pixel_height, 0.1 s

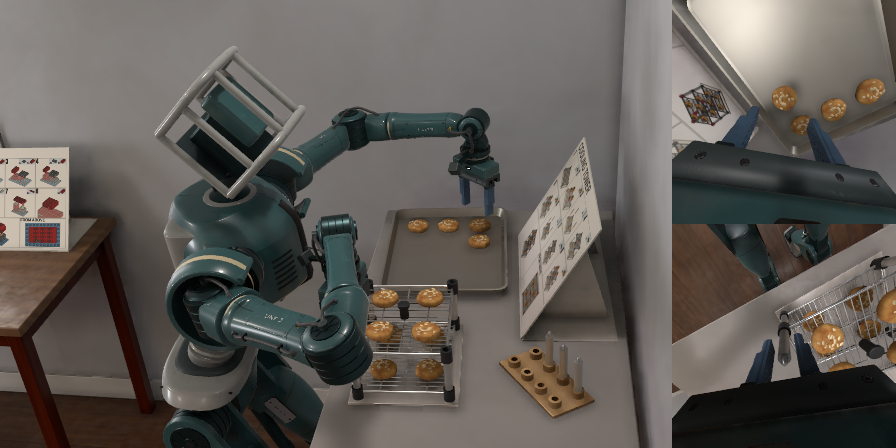R -84 958 1314, 0 100 0, 43 0 90, 29. L 226 1012 1842, 0 100 0, -59 0 81, 68. Base. Camera 1127, -5 49 87, 99 11 0

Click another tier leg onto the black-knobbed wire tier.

R347315199500500500500 L476204115500500500500 B500500500
